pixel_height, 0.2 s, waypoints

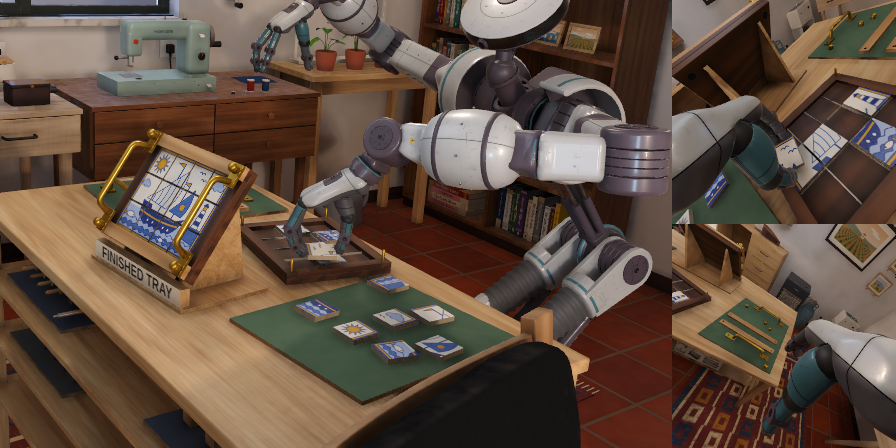R -102 399 2404, 0 100 1, -84 0 -55, 119, tips 21 -14 152, 30 130 154, 6 130 155. L 17 634 1714, 0 100 6, 99 -1 13, 54, tips 21 -20 153, 30 -94 155, 6 -95 154. Base. Camera 693, 2 32 95, 100 -8 0

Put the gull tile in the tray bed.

R284064294500500500500t500500500i500500500m500500500 L307237062498488500485t501495499i500504500m500502500 B500500500
